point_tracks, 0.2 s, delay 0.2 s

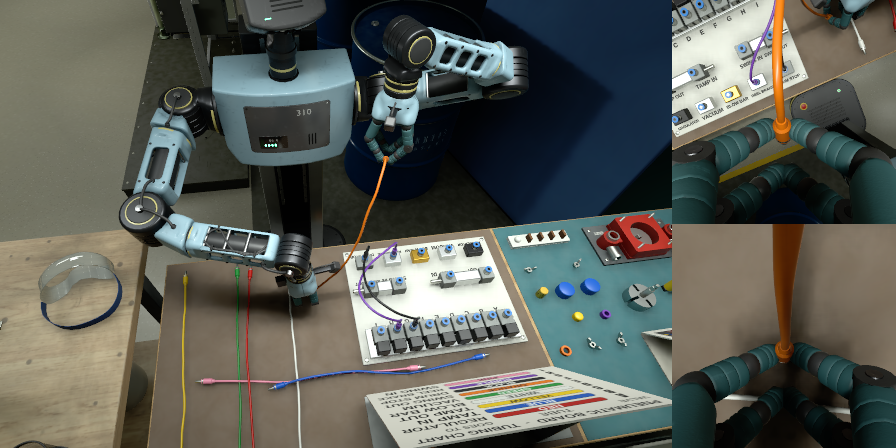R -77 168 971, 3 49 87, 25 84 -48, 5, tips 18 -10 129, 19 11 130, -19 4 131, -19 -5 131. L 105 -148 811, -7 69 72, -96 -24 14, 5, tips 19 9 130, 19 -12 131, -19 -5 130, -19 5 130. Base. Camera 1786, 3 -57 -82
0: (298.4, 273.2, 0.866)
1: (302.6, 287.0, 0.977)
2: (304.7, 296.4, 0.965)
3: (0.018, -0.010, 0.129)
4: (0.019, 0.011, 0.130)
5: (-0.019, 0.004, 0.131)
6: (-0.019, -0.005, 0.131)
10: (396.8, 97.2, 0.725)
11: (380.3, 149.6, 0.813)
12: (392.2, 152.2, 0.810)
13: (0.019, 0.009, 0.130)
14: (0.019, -0.012, 0.131)
15: (-0.019, -0.005, 0.130)
16: (-0.019, 0.005, 0.130)
base: (0.000, 0.000, 0.000)

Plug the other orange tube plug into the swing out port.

0: (289.7, 261.8, 0.803)
1: (298.6, 279.1, 0.912)
2: (300.2, 287.1, 0.902)
3: (0.018, 0.010, 0.117)
4: (0.019, -0.021, 0.108)
5: (-0.019, -0.030, 0.104)
6: (-0.019, 0.029, 0.105)
10: (399.3, 113.3, 0.714)
11: (383.4, 168.2, 0.794)
12: (393.3, 170.1, 0.791)
13: (0.019, -0.012, 0.119)
14: (0.018, 0.023, 0.106)
15: (-0.019, 0.028, 0.106)
16: (-0.019, -0.027, 0.106)
